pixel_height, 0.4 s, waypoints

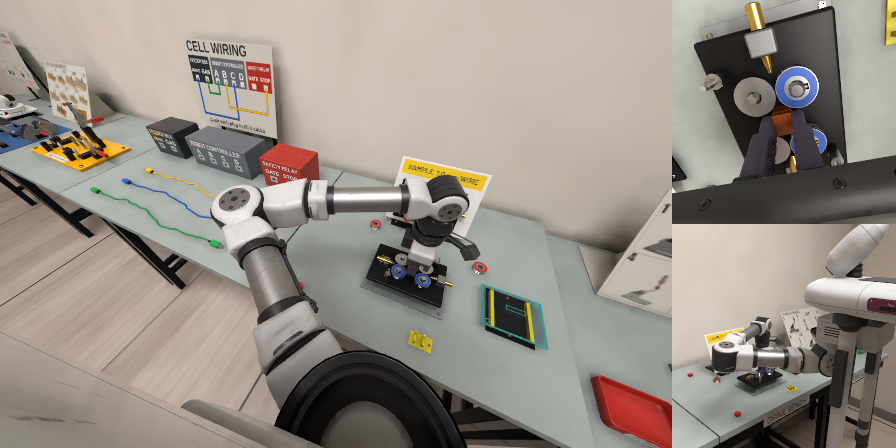R 194 481 311, 0 100 1, -43 1 -90, 17. Base. Camera 552, 0 72 69, 100 0 0

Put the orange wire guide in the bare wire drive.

R412267070500500500515 B500500500
